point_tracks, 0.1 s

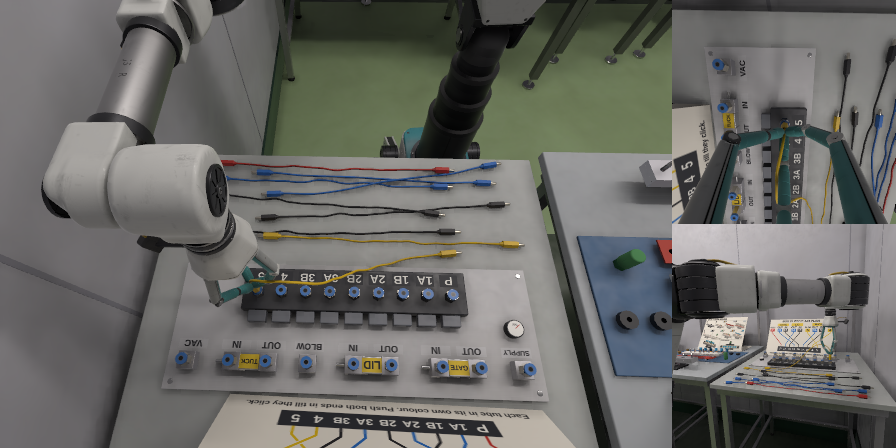R -136 94 580, 1 43 91, 52 -78 36, 0, tips 0 -6 201, 7 4 200, -4 3 201. Base. Camera 654, -1 -43 -90
0: (229.5, 256.2, 0.471)
1: (246.3, 287.0, 0.576)
2: (253.8, 276.6, 0.584)
3: (0.000, -0.006, 0.201)
4: (0.007, 0.004, 0.200)
5: (-0.004, 0.003, 0.201)
base: (0.000, 0.000, 0.000)

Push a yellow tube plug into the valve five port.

0: (230.8, 258.1, 0.477)
1: (247.0, 288.2, 0.582)
2: (254.6, 277.6, 0.590)
3: (0.000, 0.004, 0.197)
4: (-0.006, -0.003, 0.195)
5: (0.008, -0.004, 0.195)
